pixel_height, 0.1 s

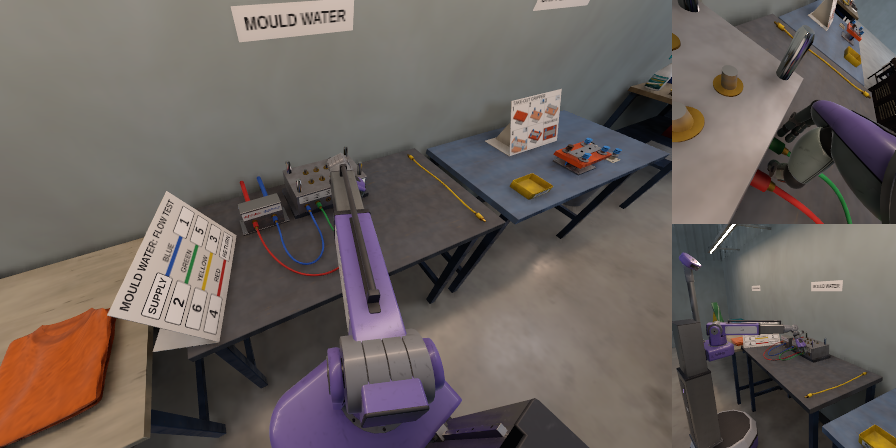R 67 739 829, -18 98 5, 90 14 41, 37, tips 15 22 122, 23 74 123, 6 74 122, -8 31 75, -19 32 72. Base. Camera 808, 0 75 67, 100 0 0

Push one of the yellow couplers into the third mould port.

R352192091500500500498t500501500i500499500m500500500r499501502l501500500 B500500500
